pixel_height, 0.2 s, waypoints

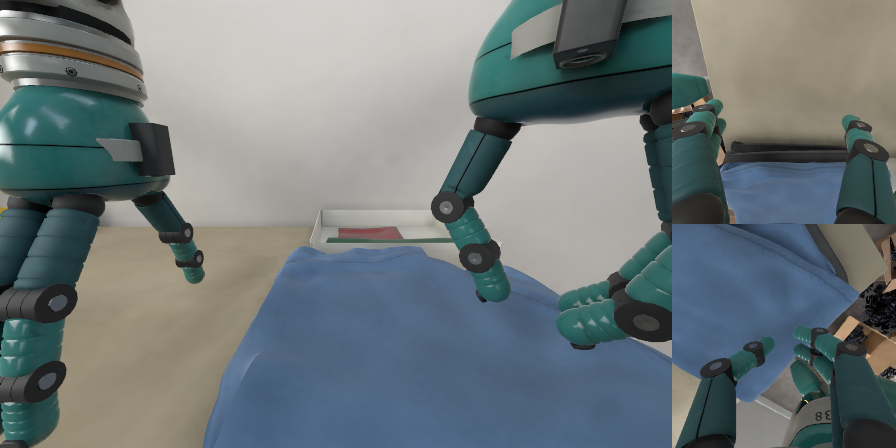R 109 67 118, 0 100 0, 71 0 -70, 20, tips 0 -19 145, 12 18 147, -12 19 147. L -149 109 157, 0 100 0, 0 0 100, 126, tips 0 75 145, 12 -74 147, -12 -74 146. Base. Head 0 14. Camera 172, 0 25 97, 100 0 0

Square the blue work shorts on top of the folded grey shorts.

R533288105500500500501t500500500i500500500m500500500 L136312063t500500500i500500500m500500500 B500500500
